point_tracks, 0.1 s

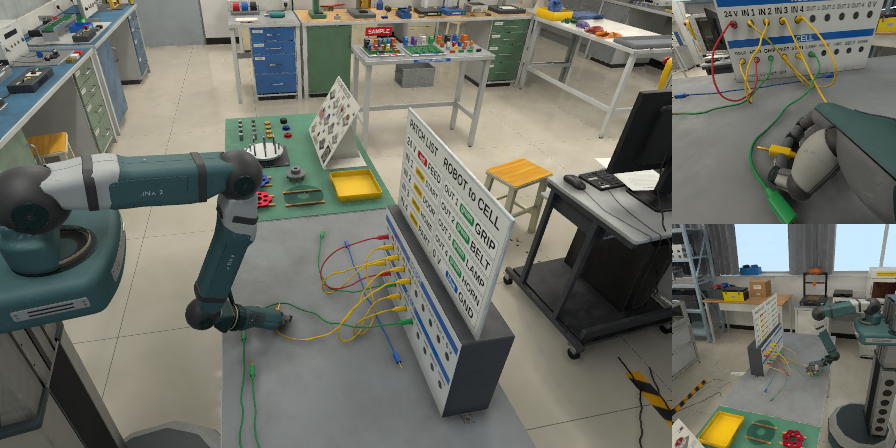R -158 249 1178, 19 18 97, 96 17 -22, 2, tips 18 34 106, 18 57 108, 6 45 64. Base. Camera 889, 1 -81 -58
0: (261.4, 315.5, 1.062)
1: (273.1, 313.6, 1.180)
2: (280.6, 315.4, 1.176)
3: (0.018, 0.034, 0.106)
4: (0.018, 0.057, 0.108)
5: (0.006, 0.045, 0.064)
base: (0.000, 0.000, 0.000)

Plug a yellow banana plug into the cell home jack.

0: (261.0, 314.8, 1.059)
1: (273.4, 312.3, 1.177)
2: (280.2, 314.0, 1.173)
3: (0.019, 0.044, 0.100)
4: (0.020, 0.046, 0.102)
5: (0.006, 0.044, 0.064)
